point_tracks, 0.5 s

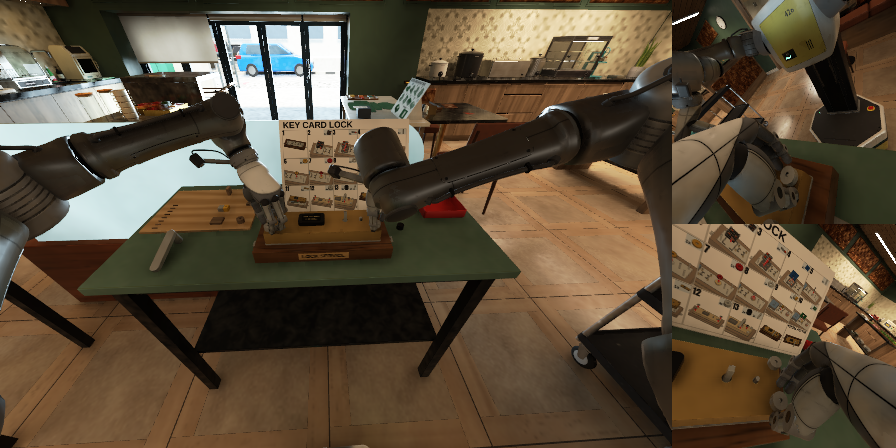R 103 -9 573, -2 79 61, 45 -54 71, 33, tips 15 26 134, 26 76 135, 7 75 135, -11 43 71. L -170 -1 562, 1 78 63, -76 -40 51, 33, tips 15 -26 134, 25 -75 135, 7 -75 135, -11 -43 71. Base. Camera 443, 0 -79 -62
0: (382.1, 176.6, 0.499)
1: (371.9, 225.3, 0.554)
2: (378.6, 214.2, 0.592)
3: (0.015, 0.026, 0.134)
4: (0.026, 0.076, 0.135)
5: (0.007, 0.075, 0.135)
6: (-0.011, 0.043, 0.071)
10: (256.4, 179.6, 0.487)
11: (261.2, 218.6, 0.576)
12: (273.9, 227.0, 0.549)
13: (0.015, -0.026, 0.134)
14: (0.025, -0.075, 0.135)
15: (0.007, -0.075, 0.135)
16: (-0.011, -0.043, 0.071)
base: (0.000, 0.000, 0.000)

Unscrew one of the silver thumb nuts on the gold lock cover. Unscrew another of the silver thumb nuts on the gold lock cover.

0: (380.8, 177.5, 0.501)
1: (369.9, 225.6, 0.557)
2: (379.9, 215.4, 0.591)
3: (0.014, 0.026, 0.134)
10: (257.5, 180.6, 0.490)
11: (263.1, 218.9, 0.580)
12: (272.7, 228.8, 0.548)
13: (0.014, -0.026, 0.134)
